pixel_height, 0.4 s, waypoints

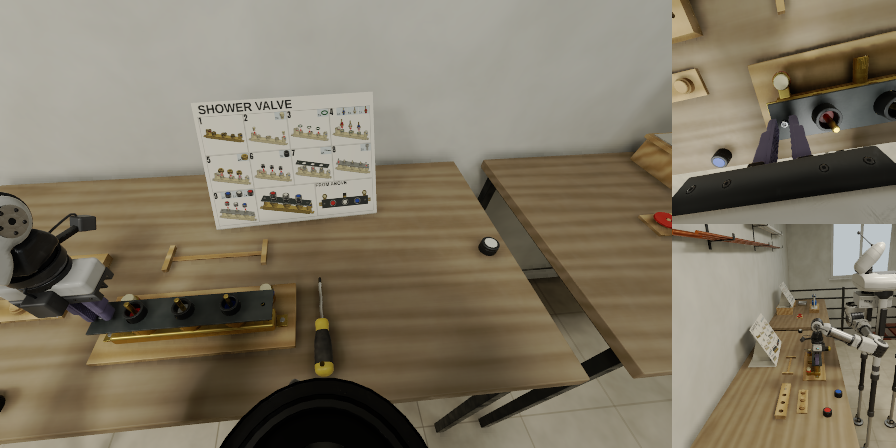R -399 457 224, -1 100 1, 99 1 11, 16. Base. Head -6 47. Camera 558, 0 73 68, 100 0 0

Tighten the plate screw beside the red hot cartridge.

R098312100501459499500 B500500500
